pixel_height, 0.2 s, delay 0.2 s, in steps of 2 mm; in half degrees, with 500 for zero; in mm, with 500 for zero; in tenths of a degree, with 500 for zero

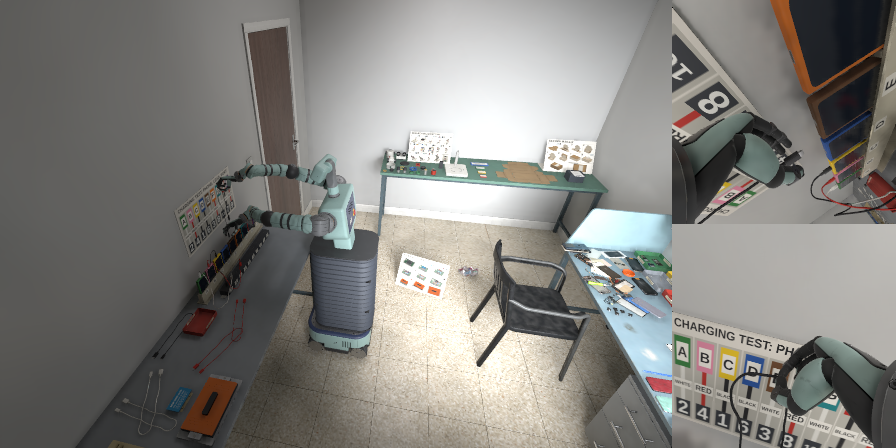R -661 872 1658, -46 75 -48, -88 -33 34, 0, tips 15 34 91, 16 44 92, 5 38 54. L -659 1159 1638, -14 31 -94, 99 0 -14, 27, tips 13 -19 104, 17 -60 105, 3 -59 105. Base. Camera 2147, -1 55 83, 100 1 0

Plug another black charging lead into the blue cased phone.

R220190638t501503498i501497499m500500500 L228233495500500500496t500498500i500502500m500501500 B500500500
